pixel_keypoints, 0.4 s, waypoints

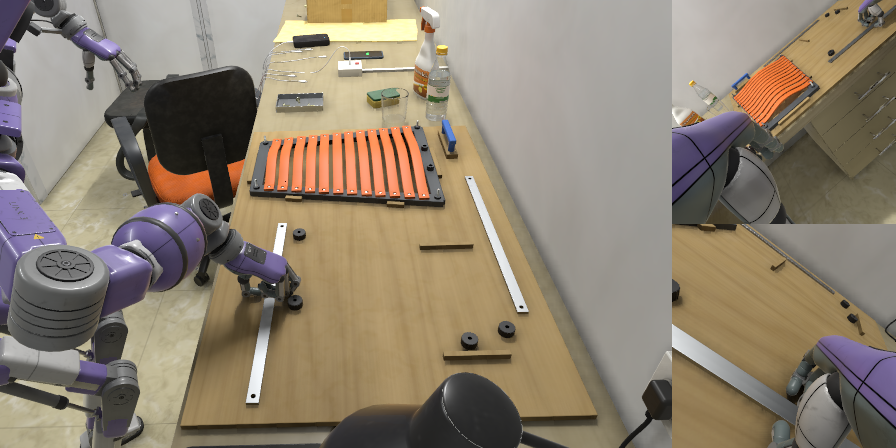R -123 138 976, 3 79 61, 100 -1 -3, 17, tips 16 24 107, 17 69 107, 6 43 74, -11 40 66. L -562 -345 1293, 3 79 61, -99 -6 14, 96, tips 15 12 123, 21 -106 124, 4 -106 125, -13 -107 122. Base. Camera 1479, -3 -79 -61

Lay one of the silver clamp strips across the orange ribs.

R427536501427608500442608501t501505499i500495500r500500500 L261221500 B500500500
